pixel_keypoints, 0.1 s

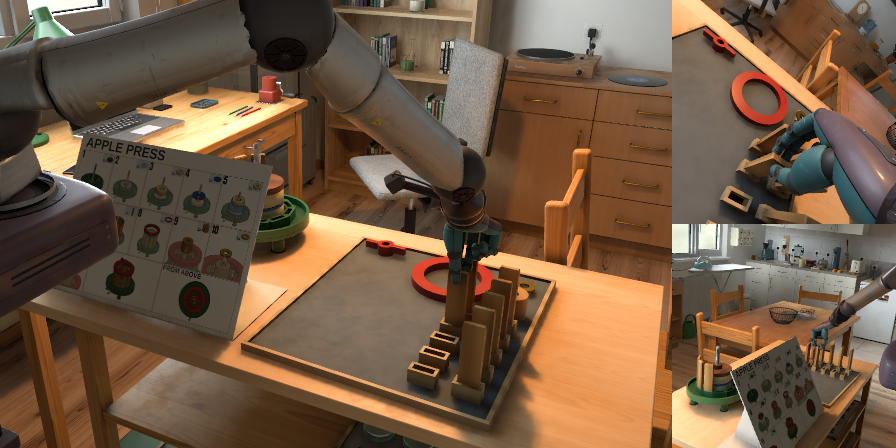R 200 78 1094, -1 91 41, 45 -36 82, 8, tips 15 33 124, 24 57 125, 7 55 126, -10 40 66, -21 39 59. Base. Camera 651, 1 -91 -41

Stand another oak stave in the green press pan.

R628466499620572501624564497t500499500i500496500m499500499r500500499l500500500 B500500500
